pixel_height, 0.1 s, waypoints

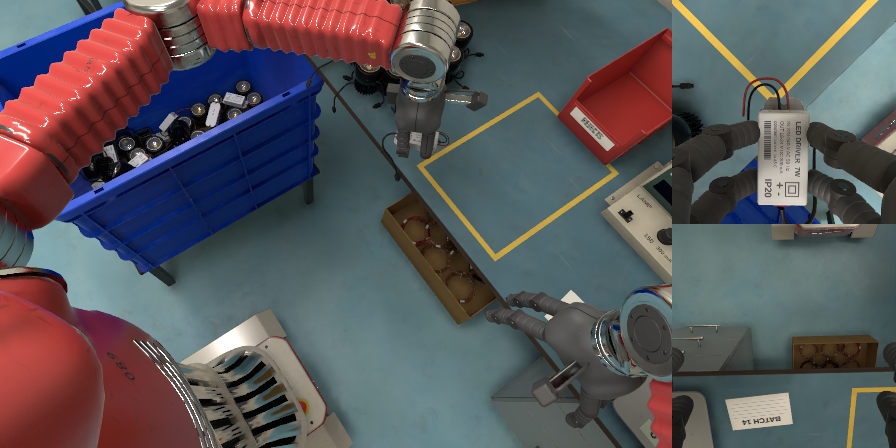R 280 561 46, 0 100 0, -56 0 83, 126, tips 18 -74 147, 18 74 147, -18 74 147, -18 -74 147. L 165 637 410, 19 98 7, -22 11 -97, 27, tips 18 21 146, 18 -22 146, -18 -22 146, -18 21 146. Camera 1285, 4 93 36, 100 -4 0

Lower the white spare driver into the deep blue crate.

R543356724500500500500 L389122657505490502486t500478491i500531486m500531486r500471486
